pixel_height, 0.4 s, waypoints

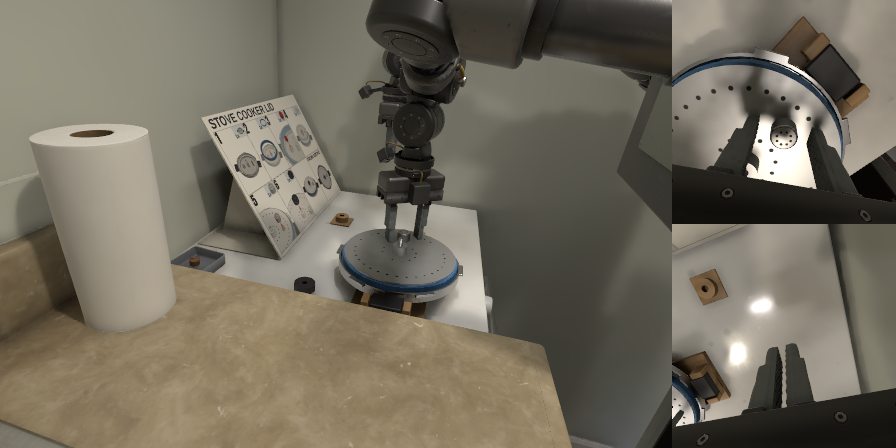R 144 231 917, 0 100 0, 38 0 92, 6. L 144 319 644, 0 100 0, 96 0 26, 49. Base. Camera 391, 2 43 90, 100 -4 0

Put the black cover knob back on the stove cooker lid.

R389151161500500500502 L404228082500500500501 B500500500
